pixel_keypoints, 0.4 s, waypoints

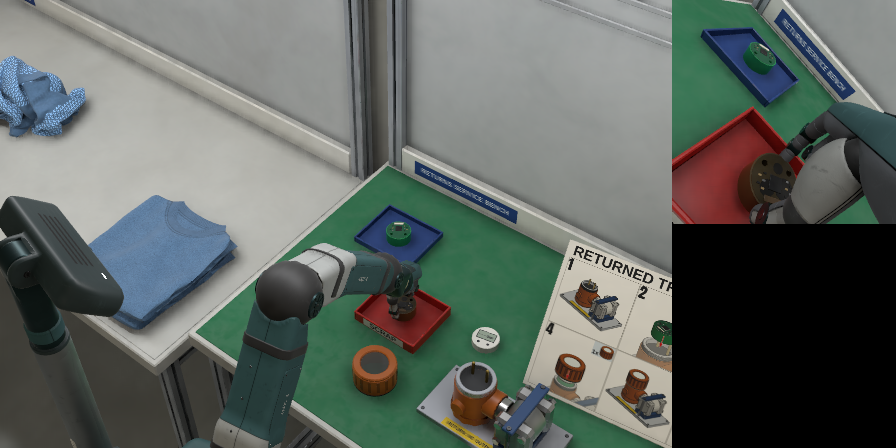R 136 158 1993, 4 70 71, 52 -62 59, 32, tips 15 14 124, 15 78 125, 6 44 63. Base. Camera 1570, -5 -71 -71

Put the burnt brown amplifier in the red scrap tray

R566561505562630506570611502t500514498i501486498m500500500 B500500500
